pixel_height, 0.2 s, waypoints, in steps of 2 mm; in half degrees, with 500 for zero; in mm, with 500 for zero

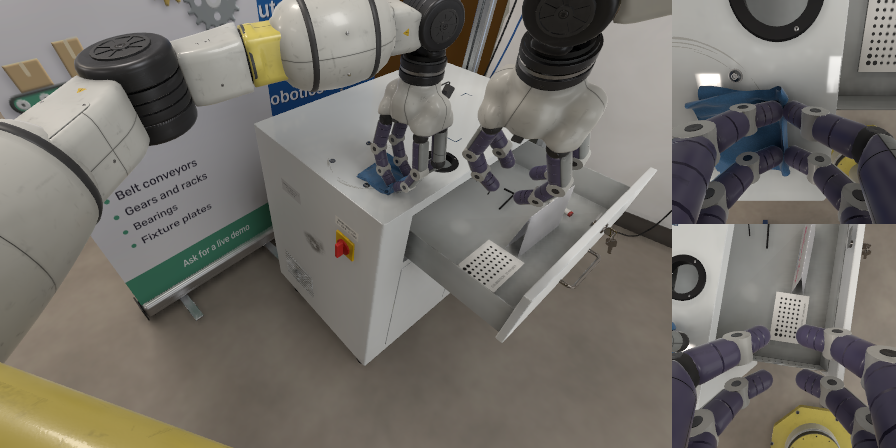R 327 396 512, 25 93 28, 75 0 -66, 28, tips 29 -27 235, 29 26 234, -29 27 235, -29 -27 235. L 161 518 669, 0 100 0, 63 0 -78, 0, tips 30 11 234, 29 -14 234, -29 -13 234, -29 12 234. Camera 1397, 0 71 70, 100 0 0

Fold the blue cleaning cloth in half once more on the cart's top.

R514175501500500500514t500492500i500508500m500508500r500492500 L403175440t500488494i500521491m500519491r500482491
